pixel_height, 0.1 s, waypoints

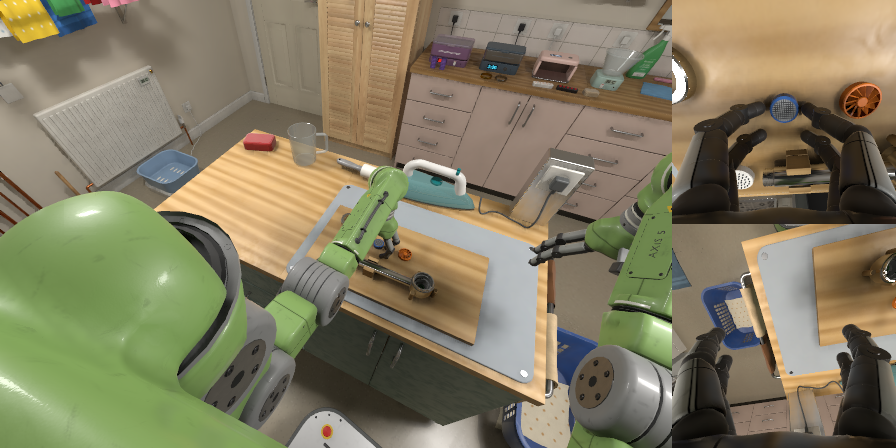R 479 490 284, 0 100 2, -80 -1 60, 126, tips 18 -74 147, 18 74 147, -18 74 147, -18 -74 147. L 121 694 497, 0 100 0, 83 0 -56, 39, tips 18 26 147, 18 -29 147, -18 -29 147, -18 29 147. Base. Camera 725, 0 76 65, 100 0 0

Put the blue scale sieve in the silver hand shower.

R577273235500500500500t500500500i500500500r500500500 L375246030500500500488t500495500i500508500m500509500r500491500 B500500500
